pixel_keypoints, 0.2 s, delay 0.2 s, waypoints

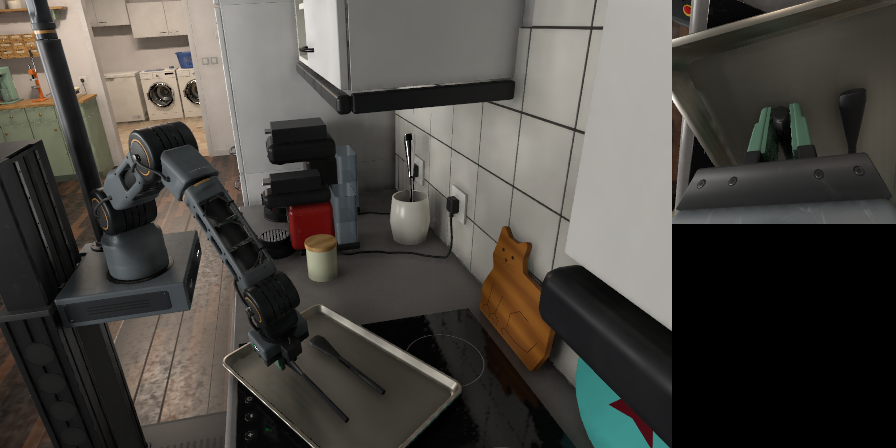R -102 255 878, 2 71 71, 75 -47 45, 17. Camera 619, -6 -91 -41

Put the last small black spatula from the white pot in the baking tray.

R440645501435709496458683506
